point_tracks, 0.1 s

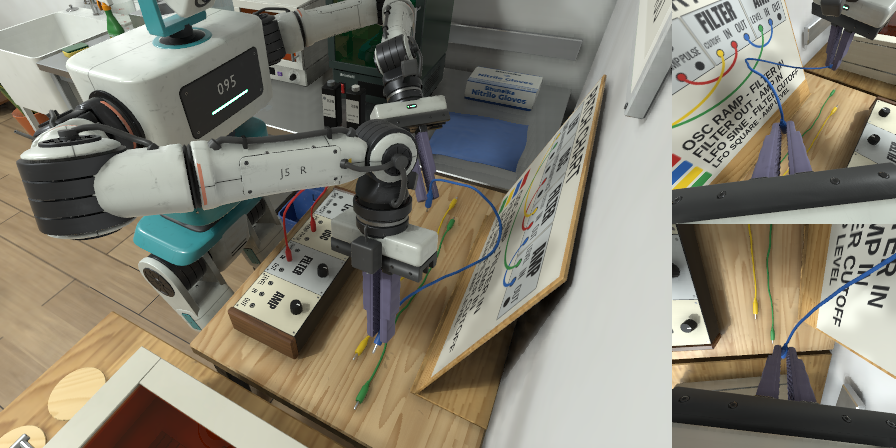R 63 147 575, 4 88 47, 79 26 -56, 10. L 159 -53 714, 20 97 -11, -97 19 -14, 10. Base. Camera 657, -4 -72 -69
0: (380.8, 255.2, 0.519)
1: (371.1, 323.0, 0.584)
2: (389.2, 331.5, 0.567)
10: (410.8, 127.7, 0.727)
11: (417.9, 194.2, 0.712)
12: (434.1, 191.1, 0.716)
base: (0.000, 0.000, 0.000)

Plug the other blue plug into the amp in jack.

0: (371.6, 245.6, 0.501)
1: (371.1, 313.0, 0.570)
2: (382.9, 319.2, 0.558)
10: (404.7, 124.8, 0.711)
11: (415.5, 192.1, 0.697)
12: (426.4, 190.0, 0.700)
